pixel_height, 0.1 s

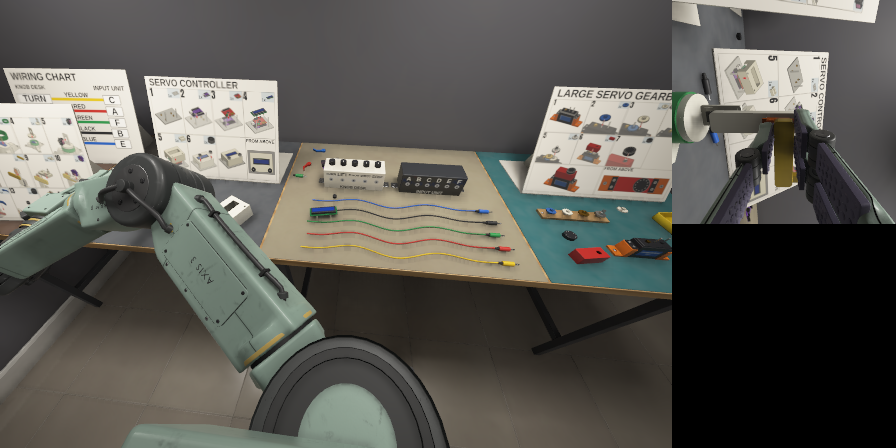R -546 339 442, 11 0 99, 0 -100 0, 17. Base. Camera 479, 0 75 67, 100 0 0

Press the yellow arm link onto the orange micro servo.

R109181141500500500483 B500500500
